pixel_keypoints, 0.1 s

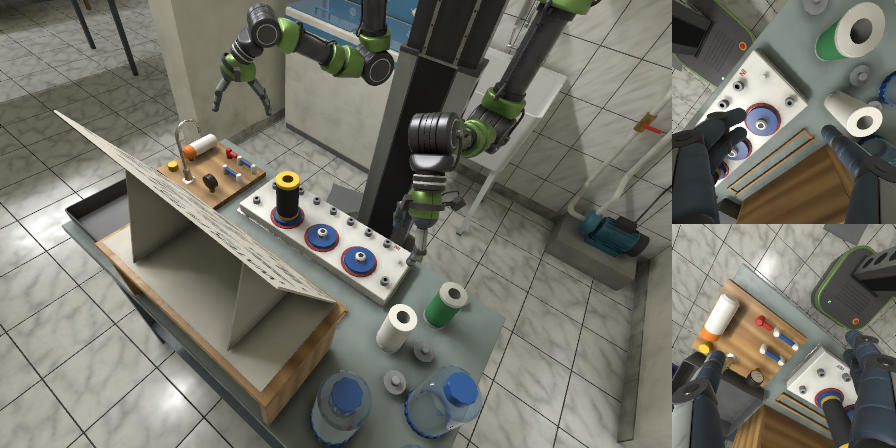R -270 -336 965, -12 64 76, 99 -2 17, 126, tips 0 -75 145, 12 74 146, -12 74 146. L 152 35 721, -13 64 76, 7 77 -63, 82, tips 0 51 145, 12 -49 146, -12 -49 146. Base. Camera 750, 12 -64 -76

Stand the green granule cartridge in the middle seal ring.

Rt500500500i500500500m500500500 L617492476602580474588517482t500500500i500500500m500500500 B500500500
